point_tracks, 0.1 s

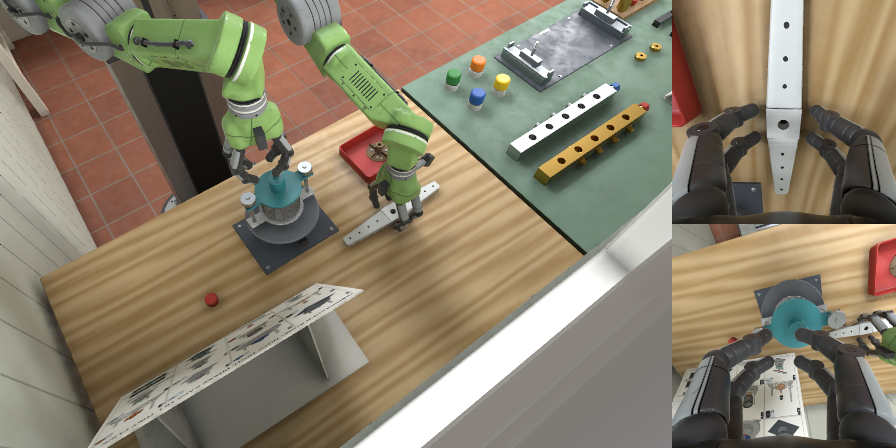R -133 -103 838, 0 52 86, 92 -35 21, 24, tips 18 -20 147, 18 20 147, -18 20 146, -18 -20 147. L 128 -30 1050, 0 52 85, 58 69 -43, 56, tips 18 36 147, 18 -36 147, -18 -36 147, -18 36 147. Base. Camera 901, 0 -52 -85
0: (250.4, 118.3, 0.736)
1: (249.1, 169.8, 0.834)
2: (272.6, 161.9, 0.843)
3: (0.018, -0.020, 0.147)
4: (0.018, 0.020, 0.147)
5: (-0.018, 0.020, 0.146)
6: (-0.018, -0.020, 0.147)
10: (398.0, 177.4, 0.948)
11: (402.9, 221.4, 1.034)
12: (381.5, 198.4, 1.066)
13: (0.018, 0.036, 0.147)
14: (0.018, -0.036, 0.147)
15: (-0.018, -0.036, 0.147)
16: (-0.018, 0.036, 0.147)
base: (0.000, 0.000, 0.000)

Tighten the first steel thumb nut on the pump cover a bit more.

0: (257.5, 114.8, 0.739)
1: (258.6, 170.3, 0.832)
2: (275.3, 155.0, 0.850)
3: (0.019, -0.020, 0.146)
4: (0.018, 0.020, 0.146)
10: (398.0, 177.3, 0.948)
11: (402.9, 221.3, 1.034)
12: (381.5, 198.3, 1.066)
14: (0.018, -0.035, 0.147)
